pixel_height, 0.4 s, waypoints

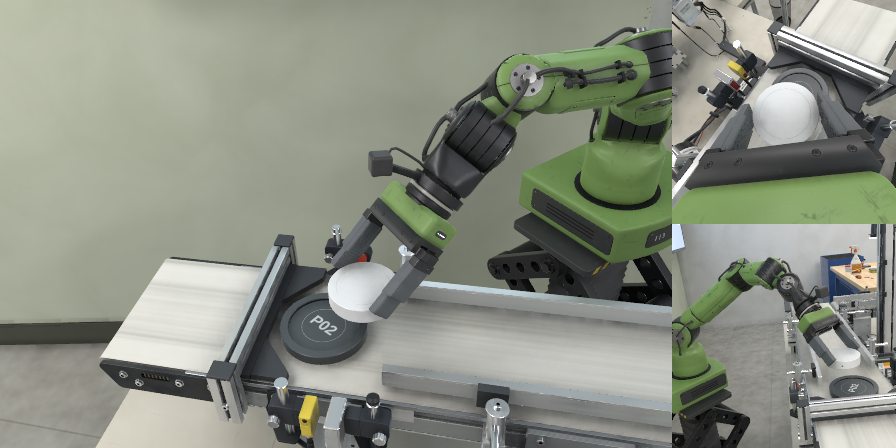R -7 536 575, -65 67 -34, -46 0 89, 87. Camera 618, -5 61 79, 100 7 0

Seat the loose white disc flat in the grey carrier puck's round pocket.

R325294064499500501490
